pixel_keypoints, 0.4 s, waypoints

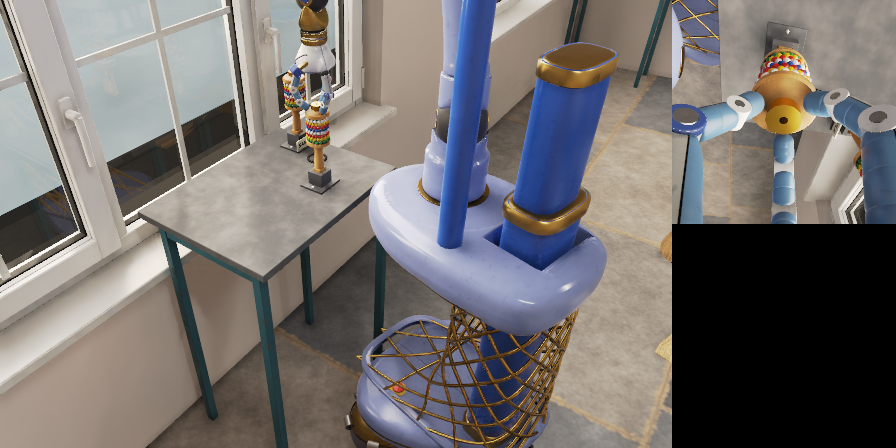R -45 -286 1359, 2 80 60, -56 -49 67, 36, tips 0 -26 147, 22 13 146, -23 13 147. Base. Camera 1609, -2 -80 -60

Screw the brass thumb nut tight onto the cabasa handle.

R478247499494321510468319489i500500500m500500500 B500500500
